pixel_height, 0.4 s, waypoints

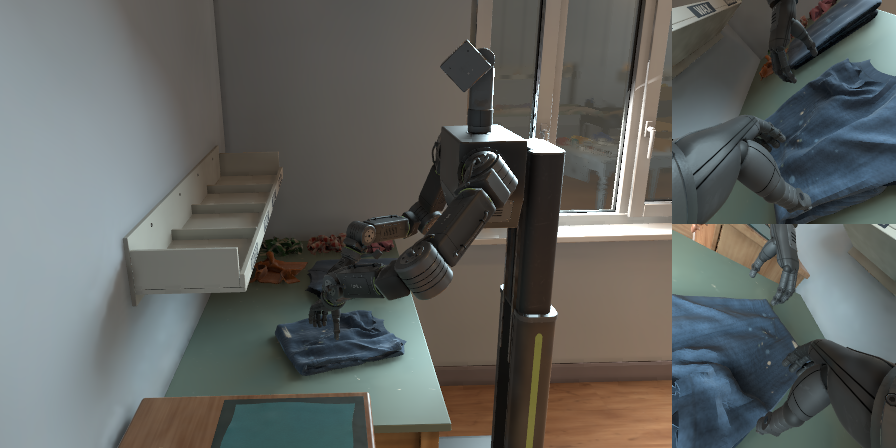R 0 766 1645, 0 100 1, -74 1 -67, 70, tips 13 -2 104, 17 80 105, 3 80 105, -11 81 102, -23 82 89. L -36 764 1436, 0 100 0, 46 0 -89, 70, tips 12 2 104, 17 -81 105, 4 -80 105, -10 -81 102, -23 -81 89. Base. Camera 867, -1 31 95, 100 2 0

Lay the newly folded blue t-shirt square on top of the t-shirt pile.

R340295101500498500501t500501500i500500500m500500500r500500500l499499500 L329328103500497500499t500500500i500501500m500500500r500500500l500500500 B500500500
